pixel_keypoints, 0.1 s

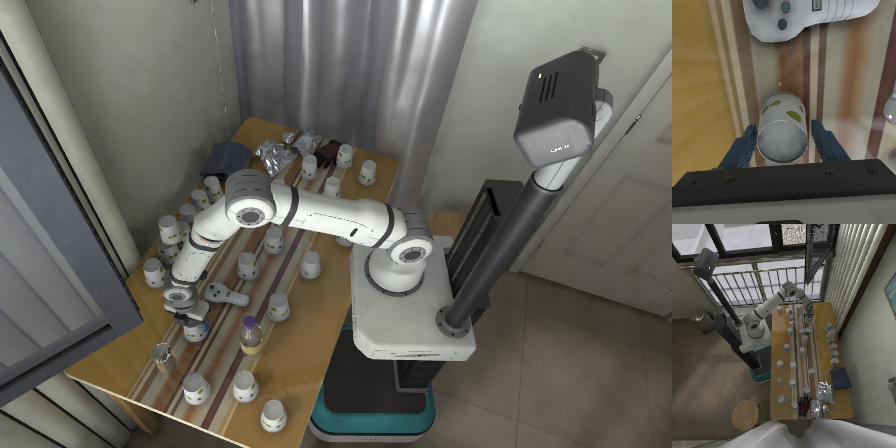R -415 289 1305, -8 62 78, 95 27 -12, 67. Base. Camera 1297, 9 -61 -79

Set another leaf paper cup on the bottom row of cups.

R350617500345641500370652501 B500500500
